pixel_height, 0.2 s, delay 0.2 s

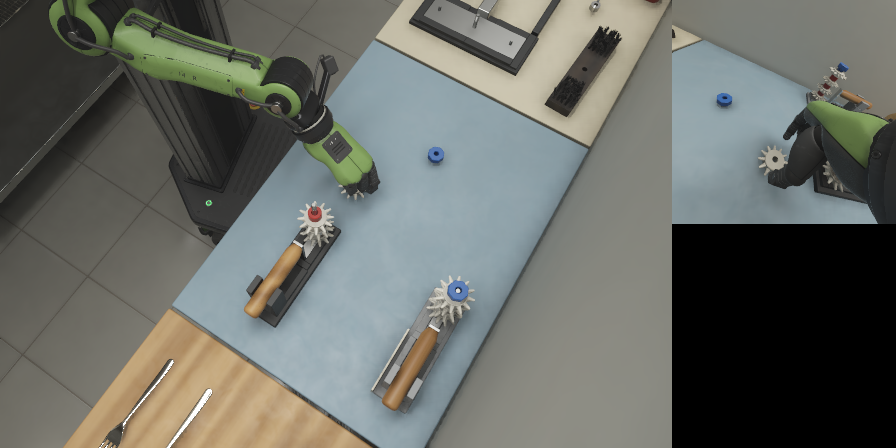R 20 868 426, 9 99 9, 71 0 -71, 37, tips 14 11 125, 15 82 126, 6 43 74, -10 40 66. Base. Camera 916, -1 93 36, 100 1 0

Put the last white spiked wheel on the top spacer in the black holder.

R354176042500499500501t500500500i500500500m500500499r500500500 B500500500
